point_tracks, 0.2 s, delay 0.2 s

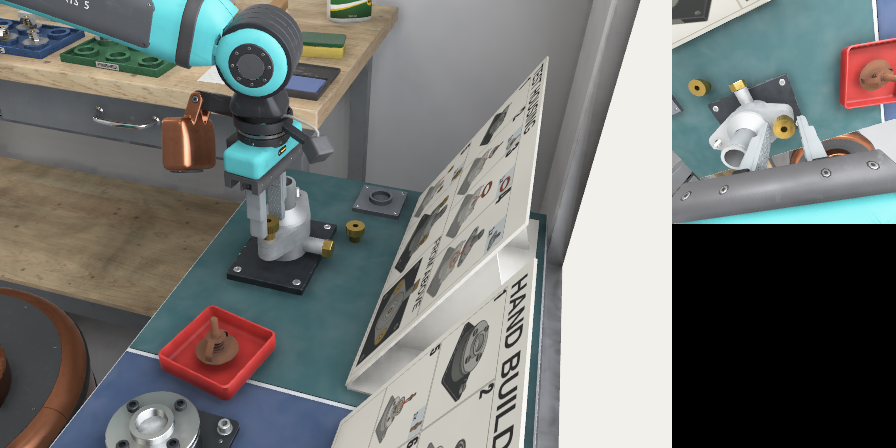R -88 -7 827, -2 82 58, -43 52 -74, 36. Camera 569, 3 -82 -57
0: (263.1, 134.8, 0.757)
1: (277.4, 207.1, 0.847)
2: (255.8, 228.9, 0.806)

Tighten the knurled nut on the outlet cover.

0: (263.0, 134.9, 0.758)
1: (272.3, 214.7, 0.833)
2: (261.1, 221.1, 0.821)
